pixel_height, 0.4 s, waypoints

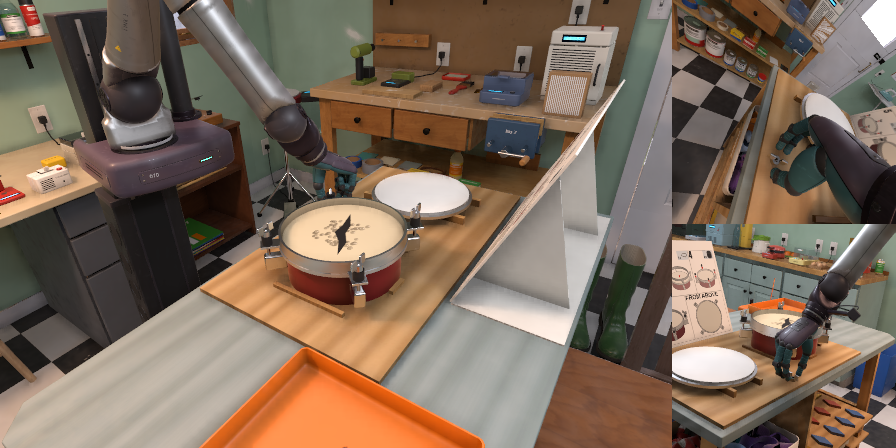R -25 440 869, 0 100 0, 78 0 63, 27, tips 15 24 124, 24 65 125, 7 66 125, -10 41 60, -21 39 54. Base. Camera 469, -2 50 87, 100 5 0

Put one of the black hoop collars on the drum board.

R333197035500500500499t500503500i500503500m500501500r500499506l501499504
